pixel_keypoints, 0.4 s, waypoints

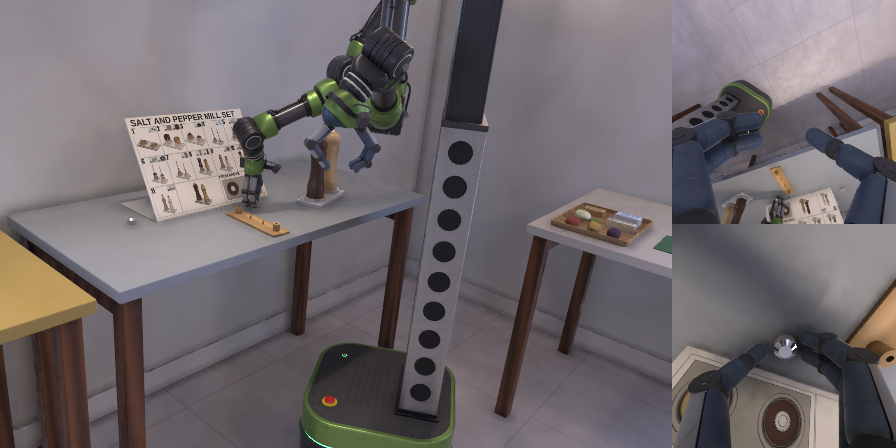R -259 -75 1828, -9 93 34, -20 32 -93, 36, tips 0 -27 145, 12 26 146, -12 26 147. L 9 -104 1129, -9 93 35, -94 3 -33, 42, tips 0 30 129, 12 -29 131, -12 -29 131. Base. Camera 605, 9 -93 -35

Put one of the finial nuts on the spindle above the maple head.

R419408500420460498415466503t500504500i500496500m500495500 L509326500487419499520419501t500500500i500500500m500500500 B500500500
